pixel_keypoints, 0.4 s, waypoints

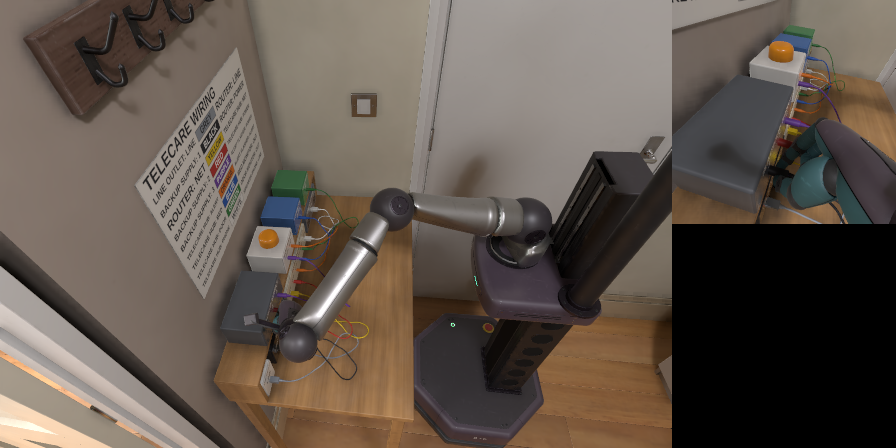R -157 263 972, -43 55 72, 18 -73 66, 0, tips 13 38 123, 16 58 126, 6 45 63, -10 43 56, -22 42 51. Base. Camera 1845, -6 -68 -73

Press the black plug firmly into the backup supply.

R454622501437656498439642504t499494500i499505499m500500500r500500500l501499501 B500500500
